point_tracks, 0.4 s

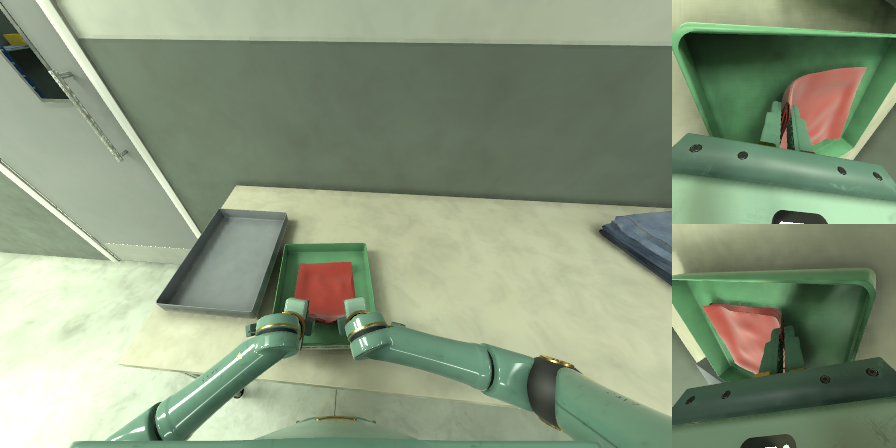R 42 251 612, -9 22 97, 15 97 -21, 5. L -88 253 612, 9 22 97, 15 -97 21, 9. Base. Head 0 46. Camera 1450, 0 -70 -72
0: (358.8, 324.5, 0.495)
1: (349.5, 310.2, 0.614)
2: (351.0, 319.7, 0.609)
10: (290.3, 325.3, 0.496)
11: (303.8, 310.0, 0.615)
12: (301.9, 321.4, 0.609)
base: (0.000, 0.000, 0.000)
head: (0.000, 0.798)

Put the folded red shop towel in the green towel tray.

0: (357.3, 319.3, 0.495)
1: (349.9, 309.5, 0.614)
2: (352.5, 328.5, 0.596)
10: (292.2, 320.4, 0.495)
11: (303.7, 309.3, 0.615)
12: (300.6, 329.5, 0.596)
head: (0.000, 0.799)
